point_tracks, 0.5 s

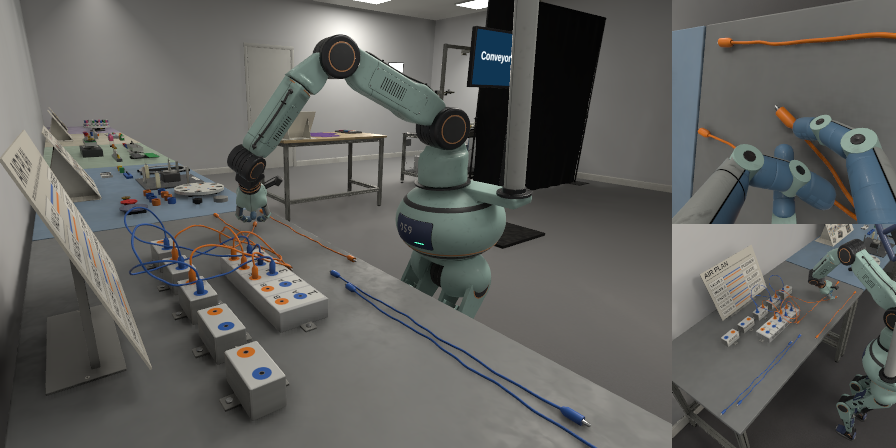R -252 -26 1242, -10 52 85, 10 86 -51, 26, tips 0 29 102, 15 9 146, -15 9 147. Base. Camera 390, 1 -95 -30
0: (250.1, 191.9, 1.140)
1: (253.4, 208.2, 1.253)
2: (253.3, 220.9, 1.230)
3: (0.000, 0.029, 0.102)
4: (0.015, 0.009, 0.146)
5: (-0.015, 0.009, 0.147)
base: (0.000, 0.000, 0.000)

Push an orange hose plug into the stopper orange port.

0: (250.4, 197.2, 1.171)
1: (253.9, 213.0, 1.285)
2: (253.6, 225.4, 1.261)
